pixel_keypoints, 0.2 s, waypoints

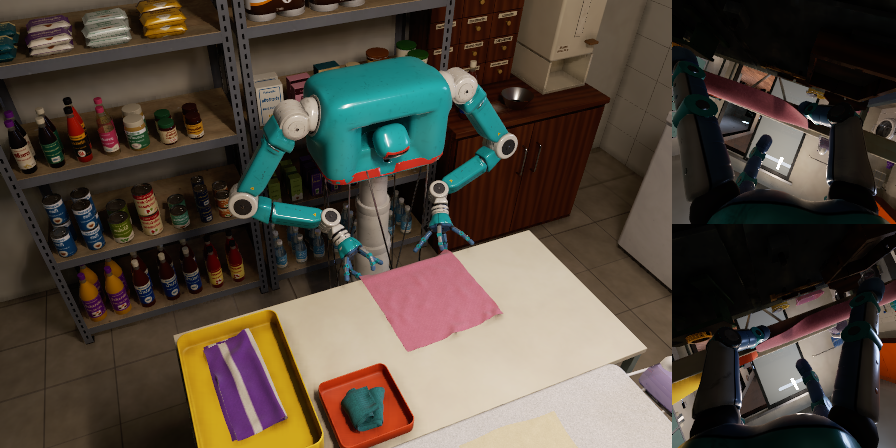R 100 157 1817, 58 79 -22, 54 -57 -63, 46, tips 0 -29 123, 90 0 114, 0 30 123, -96 0 109. L 364 87 1897, 2 93 -37, 36 34 87, 46, tips 0 30 123, 96 0 109, 0 -29 123, -96 0 108. Base. Camera 1307, -2 -76 -64

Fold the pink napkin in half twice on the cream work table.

R507527498525575494532566502t500512500i506500495m500489500r501500501 L604486499607538494606532505t500488500i500500500m500511499r500500500
